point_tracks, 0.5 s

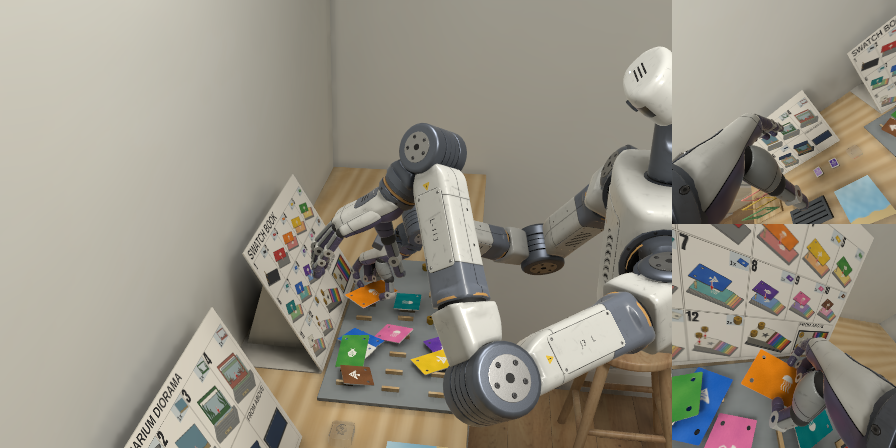R 78 157 1895, -9 94 32, -68 -29 67, 33, tips 15 13 111, 16 78 110, 7 45 62, -10 42 56, -22 42 51. L 36 65 1280, 2 90 43, 98 6 -18, 96, tips 15 12 123, 21 -106 124, 4 -106 125, -13 -107 122, -28 -104 102. Base. Camera 1015, -2 -91 -42
0: (375.4, 243.0, 1.857)
1: (378.5, 297.7, 1.877)
2: (361.5, 289.4, 1.913)
3: (0.015, 0.013, 0.111)
4: (0.016, 0.078, 0.110)
5: (0.007, 0.045, 0.062)
6: (-0.010, 0.042, 0.056)
7: (-0.022, 0.042, 0.051)
10: (358.8, 192.6, 1.229)
11: (397.7, 269.0, 1.269)
12: (321.5, 263.3, 1.290)
13: (0.015, 0.012, 0.123)
14: (0.021, -0.106, 0.124)
15: (0.004, -0.106, 0.125)
16: (-0.013, -0.107, 0.122)
17: (-0.028, -0.104, 0.102)
base: (0.000, 0.000, 0.000)

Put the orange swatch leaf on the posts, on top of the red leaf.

0: (413.9, 225.5, 1.927)
1: (423.0, 275.7, 1.957)
2: (407.6, 273.4, 1.975)
3: (0.016, 0.021, 0.110)
4: (0.016, 0.073, 0.108)
6: (-0.011, 0.042, 0.056)
10: (359.3, 192.1, 1.229)
11: (398.1, 268.5, 1.270)
12: (321.9, 262.8, 1.290)
